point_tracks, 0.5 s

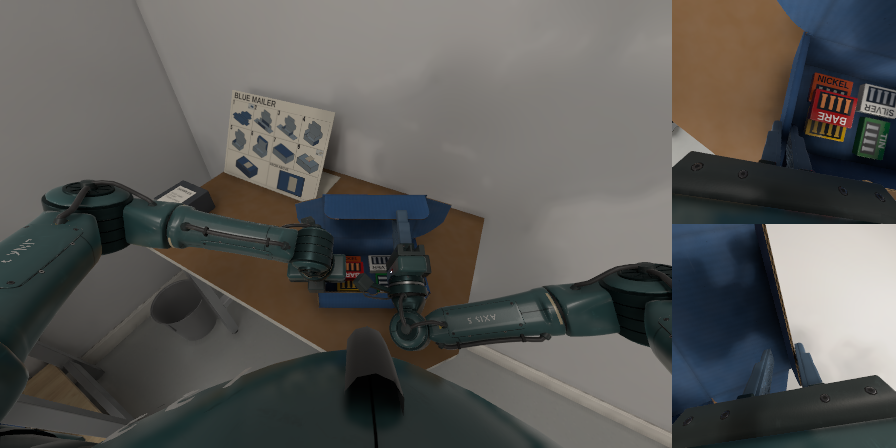R 131 -6 518, 2 -90 44, 0 -44 -90, 31. L -37 129 590, 0 42 91, 100 1 0, 9. Base. Camera 575, 0 -70 -71
0: (404.5, 277.9, 0.466)
1: (395.8, 225.1, 0.541)
2: (401.5, 214.1, 0.495)
10: (315.7, 264.3, 0.481)
11: (325.3, 278.0, 0.590)
12: (313.0, 277.9, 0.590)
base: (0.000, 0.000, 0.000)

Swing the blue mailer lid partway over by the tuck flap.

0: (456.4, 261.1, 0.405)
1: (430.2, 233.4, 0.521)
2: (435.4, 212.0, 0.495)
10: (314.1, 255.6, 0.461)
11: (329.4, 271.5, 0.570)
12: (305.6, 271.4, 0.570)
